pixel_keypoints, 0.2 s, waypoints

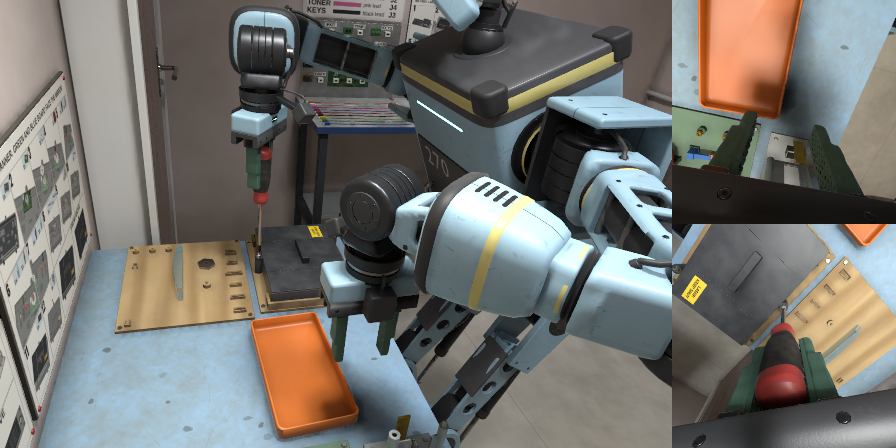R -131 -80 845, -10 87 48, -32 43 -84, 29. L 32 157 634, -9 87 48, 96 -6 28, 50. Base. Camera 1399, 9 -87 -48

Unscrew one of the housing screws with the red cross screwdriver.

R425326500428427484417431518 L535566500 B500500500
